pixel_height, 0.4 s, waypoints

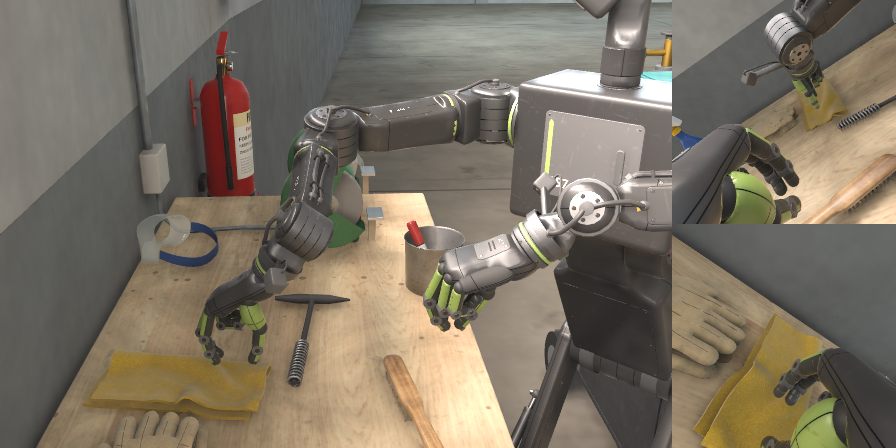R -158 577 900, -1 100 0, -99 -1 14, 38, tips 15 20 124, 24 73 126, 6 74 125, -10 40 66, -21 39 59. L 142 465 804, -20 97 13, 98 20 1, 6, tips 15 -36 125, 24 -57 125, 6 -57 125, -10 -40 66, -22 -39 60. Camera 648, -1 38 92, 100 2 0

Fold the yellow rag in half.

R238382021500501500499t500500500i500500500m500500500r501500500l500500500 L452317182500500500501t500500500r500500500l500500500
